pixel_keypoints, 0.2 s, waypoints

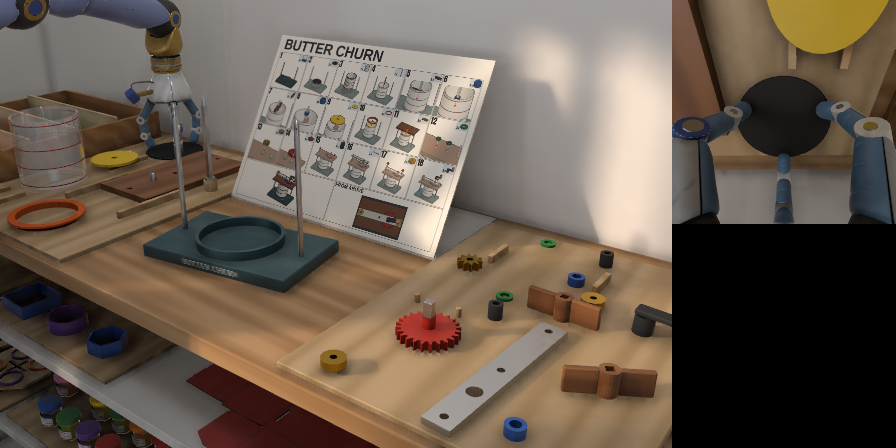R -336 -170 1545, 1 92 39, -35 -36 86, 83, tips 0 -50 147, 43 24 147, -43 25 146. Base. Camera 475, -1 -92 -39

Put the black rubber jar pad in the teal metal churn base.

R332290500343386498334365501t500495500i505503500m495503500 B500500500
